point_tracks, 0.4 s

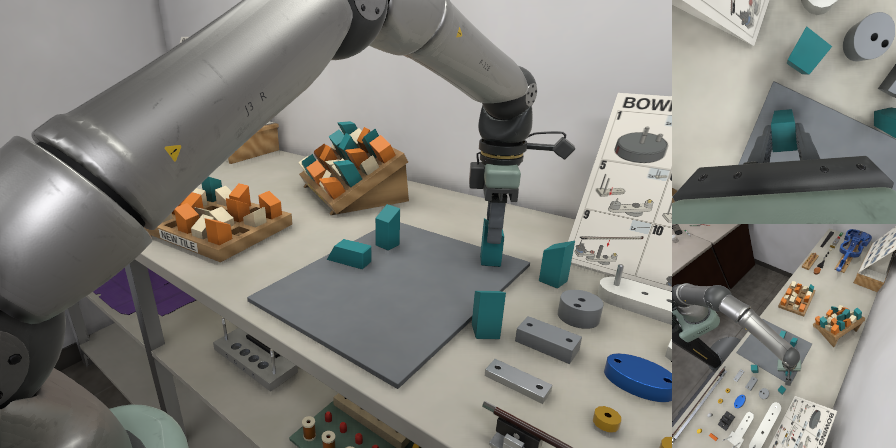R 261 11 777, 4 91 41, -22 40 -89, 31. Base. Camera 406, -4 -91 -41
0: (500.0, 159.7, 0.728)
1: (491.5, 223.6, 0.799)
2: (493.7, 236.3, 0.754)
base: (0.000, 0.000, 0.000)

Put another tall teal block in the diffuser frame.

0: (491.2, 131.5, 0.715)
1: (483.2, 202.2, 0.773)
2: (485.1, 206.9, 0.754)
